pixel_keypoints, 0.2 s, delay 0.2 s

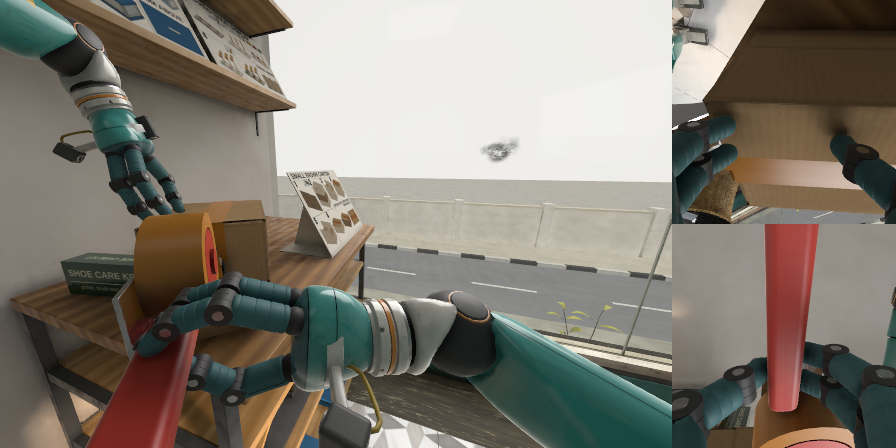R -120 92 173, -98 -3 -18, 9 -94 -33, 15, tips 0 -17 145, 12 16 146, -12 15 146. L -276 -27 377, 35 89 28, -28 -19 94, 69, tips 0 43 146, 12 -43 147, -12 -42 147. Base. Head -12 14. Camera 283, 0 -97 -24

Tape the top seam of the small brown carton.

R491587482333617468332578521t500526488i500477489m500481492 L288374504342477507319489495t500500500i500493501m500500500 B500500500
